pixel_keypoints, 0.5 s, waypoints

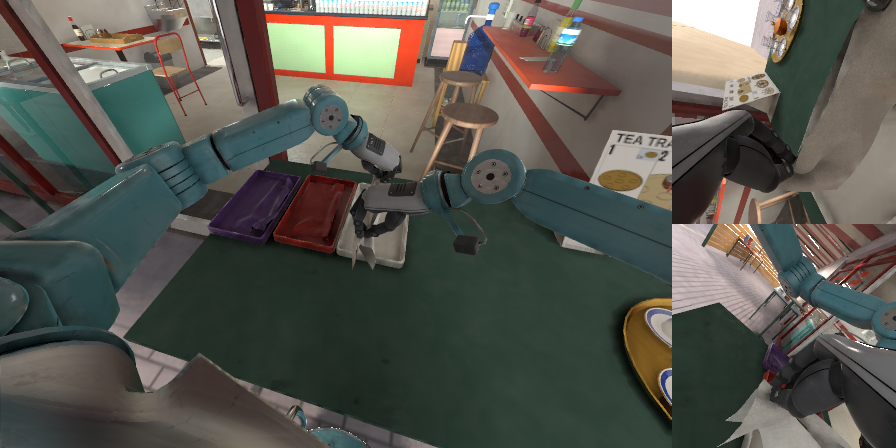R 56 15 466, -26 57 78, -90 -44 3, 0, tips 16 43 123, 23 53 125, 4 54 125. L 103 -115 591, 13 25 96, -97 -18 18, 0, tips 12 -48 121, 22 -56 125, 4 -58 125. Base. Head 28 46. Camera 533, 0 -69 -72

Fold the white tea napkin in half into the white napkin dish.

R542420614519481600512473599t503526486i496481491m501491495 L528379594527405581534407581t507479489i498519492m501511495 B500501500
